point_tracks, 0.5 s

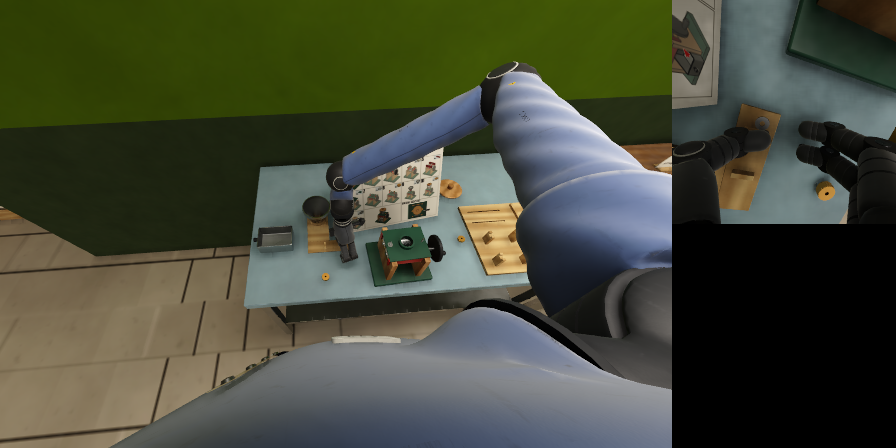R 31 106 983, 5 65 76, 33 71 -62, 30, tips 0 -27 158, 15 26 160, -15 26 160. Base. Camera 889, 0 -54 -84
0: (342.0, 230.9, 0.892)
1: (340.6, 245.0, 0.999)
2: (345.0, 254.8, 0.967)
3: (0.000, -0.027, 0.158)
4: (0.015, 0.026, 0.160)
5: (-0.015, 0.026, 0.160)
base: (0.000, 0.000, 0.000)

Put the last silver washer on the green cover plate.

0: (343.4, 230.7, 0.892)
1: (341.8, 244.8, 0.999)
2: (346.4, 254.7, 0.968)
3: (0.000, -0.028, 0.159)
